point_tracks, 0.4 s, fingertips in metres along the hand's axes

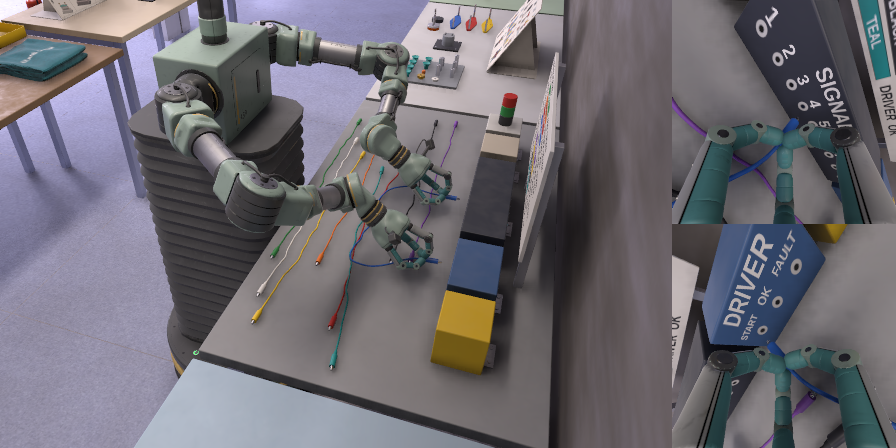R 207 81 1270, 74 64 19, -59 49 64, 2, tips 0 -6 130, 9 4 133, -9 4 133. L 292 -73 1466, 77 61 17, 56 -53 -64, 2, tips 0 7 130, 9 -4 133, -9 -4 132. Base. Camera 896, 1 -78 -62
0: (387.0, 225.1, 1.247)
1: (428.2, 256.3, 1.263)
2: (421.7, 260.6, 1.277)
3 thumb: (0.000, -0.006, 0.130)
4 index: (0.009, 0.004, 0.133)
5 middle: (-0.009, 0.004, 0.133)
10: (411.1, 166.8, 1.446)
11: (447.9, 193.0, 1.459)
12: (442.2, 197.6, 1.473)
13 thumb: (0.000, 0.007, 0.130)
14 index: (0.009, -0.004, 0.133)
15 middle: (-0.009, -0.004, 0.132)
base: (0.000, 0.000, 0.000)

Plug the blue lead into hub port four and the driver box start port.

0: (387.1, 225.2, 1.247)
1: (428.1, 256.6, 1.263)
2: (422.0, 260.5, 1.276)
3 thumb: (0.000, -0.002, 0.129)
4 index: (-0.002, 0.000, 0.126)
5 middle: (0.001, -0.001, 0.126)
10: (411.2, 166.7, 1.446)
11: (447.7, 193.1, 1.459)
12: (442.6, 197.3, 1.472)
13 thumb: (0.000, 0.005, 0.128)
14 index: (0.001, -0.001, 0.126)
15 middle: (-0.002, -0.001, 0.127)
